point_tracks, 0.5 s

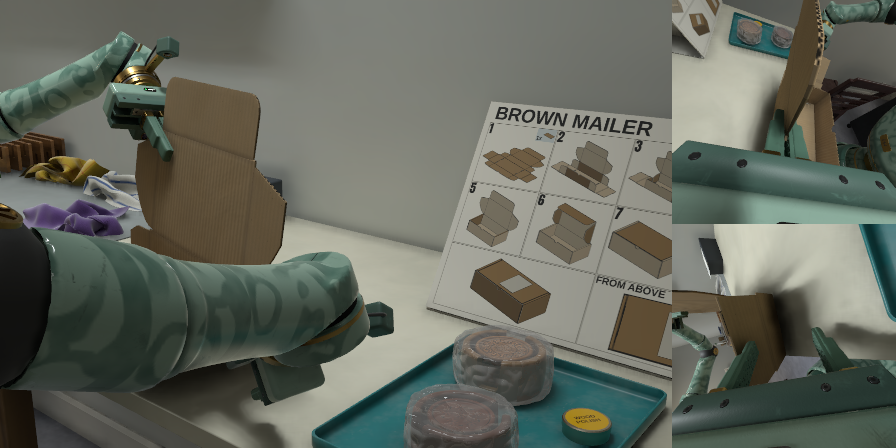R -84 125 787, -31 30 90, 34 92 -19, 70. L -225 -99 1088, 45 69 -57, -79 2 -61, 3. Base. Camera 1196, 0 -96 -28
0: (280.4, 328.1, 0.679)
1: (235.2, 307.3, 0.796)
2: (264.4, 394.7, 0.778)
10: (141.3, 97.1, 1.156)
11: (161.6, 149.6, 1.081)
12: (177.0, 150.3, 1.095)
base: (0.000, 0.000, 0.000)

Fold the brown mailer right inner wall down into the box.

0: (271.5, 310.2, 0.687)
1: (227.0, 292.4, 0.803)
2: (256.1, 378.5, 0.786)
10: (141.3, 97.0, 1.156)
11: (162.6, 149.7, 1.082)
12: (176.1, 150.2, 1.094)
